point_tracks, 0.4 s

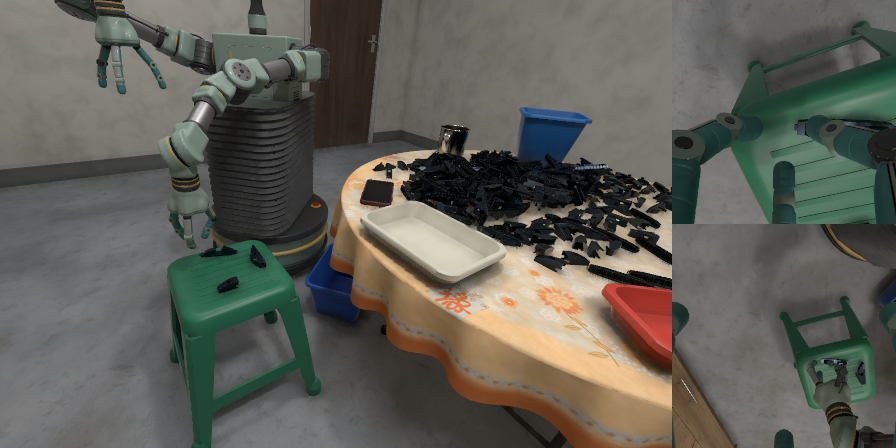R -542 -366 811, -5 87 48, 98 15 -15, 142, tips 0 -82 147, 71 41 147, -71 41 147. L -375 35 812, -14 83 54, 72 -29 63, 37, tips 0 27 147, 23 -13 147, -23 -13 147. Camera 900, 5 -87 -48
0: (115.2, 30.2, 0.753)
1: (102.0, 81.6, 0.823)
2: (155.9, 86.3, 0.798)
3: (0.000, -0.082, 0.147)
4: (0.071, 0.041, 0.147)
5: (-0.071, 0.041, 0.147)
10: (187.2, 196.4, 0.747)
11: (203.5, 233.0, 0.830)
12: (181.4, 240.0, 0.794)
13: (0.000, 0.027, 0.147)
14: (0.023, -0.013, 0.147)
15: (-0.023, -0.013, 0.147)

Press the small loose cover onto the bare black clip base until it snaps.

0: (115.3, 30.2, 0.753)
1: (102.0, 81.6, 0.823)
2: (156.0, 86.3, 0.798)
10: (193.6, 196.5, 0.750)
11: (210.8, 232.8, 0.833)
12: (189.1, 240.2, 0.798)
13: (0.000, 0.028, 0.147)
